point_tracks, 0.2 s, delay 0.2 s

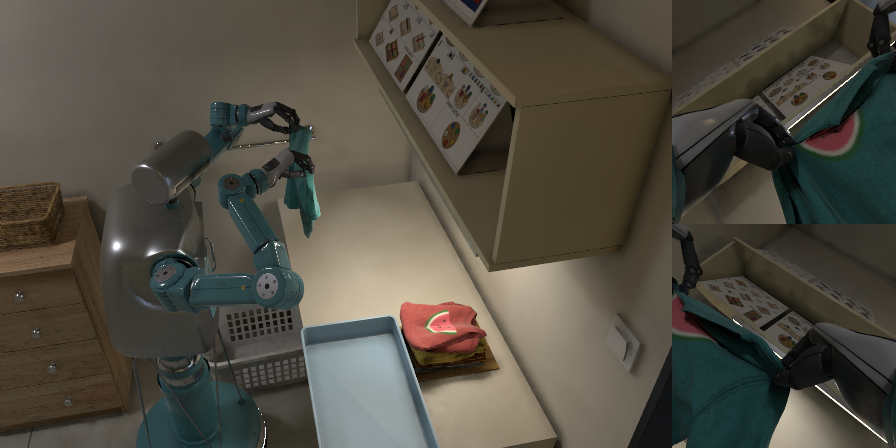R -75 -142 1607, 72 17 68, 45 -85 -27, 0, tips 13 38 126, 18 49 125, 5 49 126. L -125 -277 1794, 82 52 25, -56 61 56, 2, tips 13 -39 123, 22 -55 125, 5 -57 124. Base. Camera 1378, -3 -80 -60
0: (270.3, 157.9, 1.526)
1: (304.8, 172.2, 1.609)
2: (308.1, 165.5, 1.604)
3: (0.013, 0.038, 0.126)
4: (0.018, 0.049, 0.125)
5: (0.005, 0.049, 0.126)
10: (257.3, 105.0, 1.764)
11: (290.2, 130.9, 1.800)
12: (294.1, 125.7, 1.788)
13: (0.013, -0.039, 0.123)
14: (0.022, -0.055, 0.125)
15: (0.005, -0.057, 0.124)
base: (0.000, 0.000, 0.000)

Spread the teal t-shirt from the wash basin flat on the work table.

0: (270.2, 157.9, 1.525)
1: (304.7, 172.3, 1.609)
2: (308.1, 165.6, 1.604)
3: (0.017, 0.061, 0.117)
4: (0.020, 0.037, 0.120)
5: (0.005, 0.043, 0.122)
10: (257.3, 104.9, 1.764)
11: (290.3, 130.6, 1.800)
12: (293.9, 125.8, 1.788)
13: (0.016, -0.053, 0.118)
14: (0.021, -0.046, 0.121)
15: (0.005, -0.053, 0.123)
